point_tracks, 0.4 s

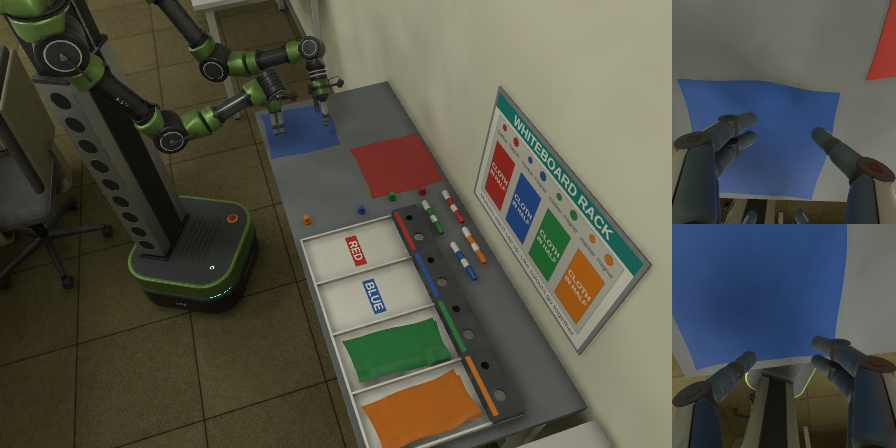R -207 -347 1768, 6 62 78, 24 75 -62, 60, tips 0 -39 145, 12 38 146, -12 37 147. L -47 -389 1784, 6 62 78, 25 75 -61, 60, tips 0 39 145, 12 -38 147, -12 -38 146. Base. Camera 1227, -6 -62 -78
0: (271.2, 96.9, 1.675)
1: (274.7, 117.7, 1.793)
2: (278.4, 131.9, 1.744)
3: (0.000, -0.039, 0.145)
4: (0.012, 0.038, 0.146)
5: (-0.012, 0.037, 0.147)
10: (319.1, 85.9, 1.690)
11: (324.5, 121.0, 1.760)
12: (319.3, 107.2, 1.809)
13: (0.000, 0.039, 0.145)
14: (0.012, -0.038, 0.147)
15: (-0.012, -0.038, 0.146)
base: (0.000, 0.000, 0.000)

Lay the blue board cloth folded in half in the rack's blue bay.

0: (270.5, 97.5, 1.721)
1: (274.0, 117.6, 1.840)
2: (277.7, 131.6, 1.791)
5: (-0.012, 0.038, 0.147)
10: (316.5, 87.3, 1.739)
11: (321.9, 121.4, 1.809)
12: (316.8, 107.8, 1.858)
